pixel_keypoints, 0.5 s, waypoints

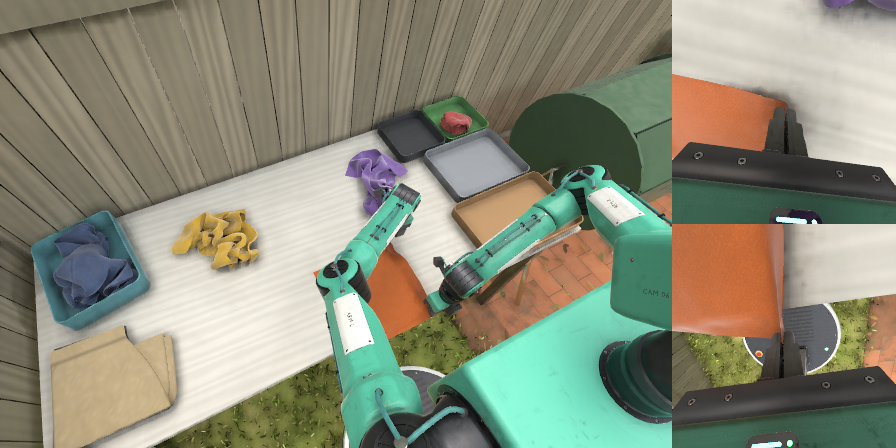R 289 258 1061, -14 58 80, 89 -28 36, 2. L 165 50 1189, -14 58 80, 89 -28 36, 2. Base. Camera 1067, 2 -53 -85

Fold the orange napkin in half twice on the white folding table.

R616602516598628516602626513 L563489514554519511552521514 B499499500
